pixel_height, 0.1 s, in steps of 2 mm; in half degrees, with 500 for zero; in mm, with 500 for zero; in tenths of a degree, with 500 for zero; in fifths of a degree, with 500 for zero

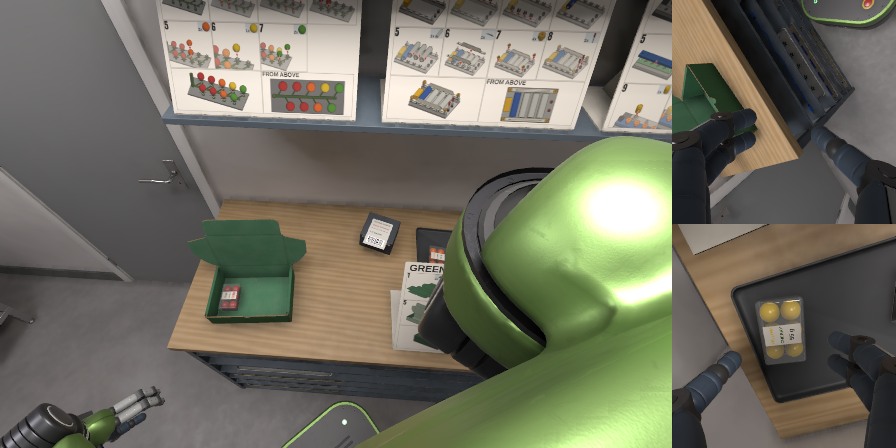R 541 862 530, -2 100 1, -95 -2 30, 78, tips 0 -48 145, 12 47 146, -12 47 146. L -426 797 76, 37 82 44, -63 57 -52, 50, tips 0 34 145, 12 -33 146, -12 -33 146. Base. Head -36 53. Camera 1832, 0 80 60, 100 0 0

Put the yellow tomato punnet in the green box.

R495254477499499500499t500501500i500499500m500500500 L147407518500500500501t500500500i500499500m500500500 B500500500
